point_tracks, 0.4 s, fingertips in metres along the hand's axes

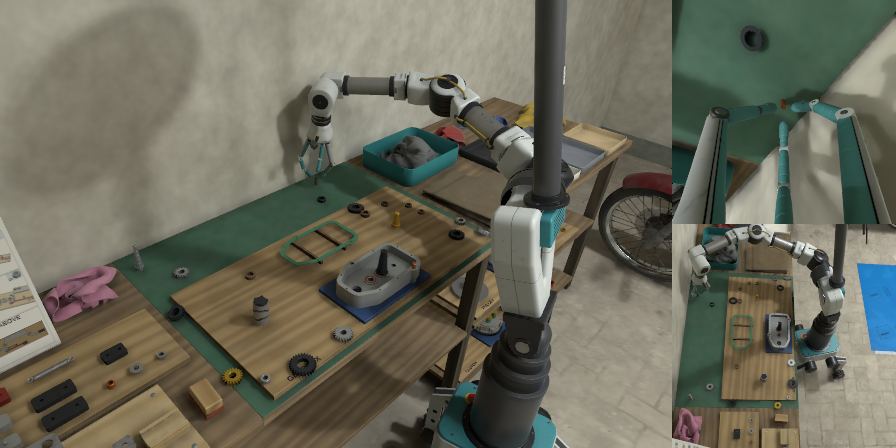R -64 -169 1721, -9 71 70, -74 -52 43, 27, tips 0 -19 200, 17 10 199, -17 10 199. Base. Camera 872, 3 -83 -56
0: (318.1, 142.5, 1.637)
1: (320.8, 175.4, 1.711)
2: (310.7, 168.7, 1.731)
3 thumb: (0.000, -0.019, 0.200)
4 index: (0.017, 0.010, 0.199)
5 middle: (-0.017, 0.010, 0.199)
base: (0.000, 0.000, 0.000)

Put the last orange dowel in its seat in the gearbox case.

0: (317.4, 146.9, 1.645)
1: (319.2, 178.8, 1.721)
2: (310.9, 173.3, 1.738)
3 thumb: (0.000, -0.015, 0.198)
4 index: (0.013, 0.007, 0.198)
5 middle: (-0.013, 0.007, 0.198)
